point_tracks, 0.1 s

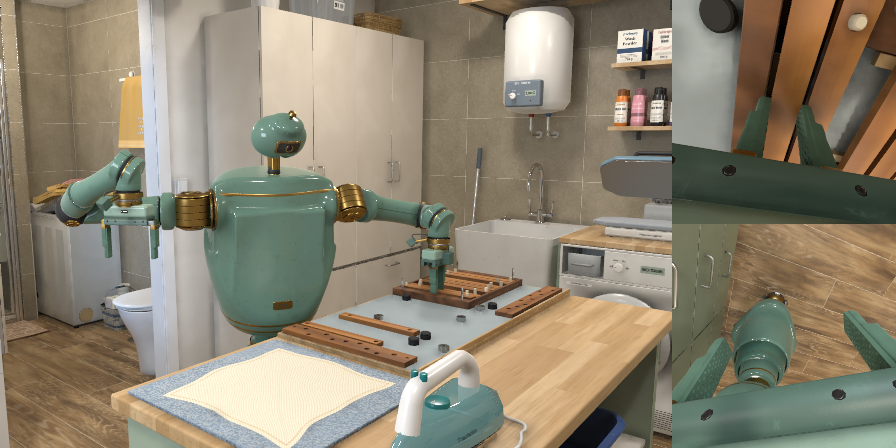R -506 72 1505, 0 99 14, -99 -2 14, 110. L 303 191 1823, 0 99 14, 65 -10 76, 27. Base. Camera 497, 0 -99 -14
0: (127.9, 204.0, 1.487)
1: (155.3, 252.9, 1.495)
2: (105.8, 251.7, 1.514)
10: (437.2, 247.3, 1.806)
11: (440.3, 285.4, 1.840)
12: (432.1, 288.2, 1.805)
base: (0.000, 0.000, 0.000)

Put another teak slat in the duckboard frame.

0: (127.9, 204.0, 1.487)
1: (155.3, 252.9, 1.495)
2: (105.8, 251.6, 1.514)
10: (437.3, 247.4, 1.806)
11: (441.2, 285.1, 1.844)
12: (431.2, 288.6, 1.801)
